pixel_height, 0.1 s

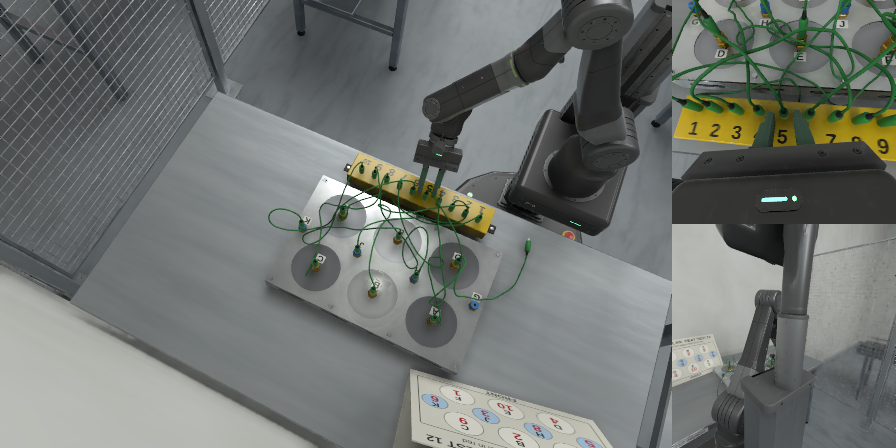R 230 1132 554, -19 76 -62, -96 0 29, 25. Base. Camera 1195, 0 93 38, 100 0 0

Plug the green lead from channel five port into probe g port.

R427187069499501501500 B500500500
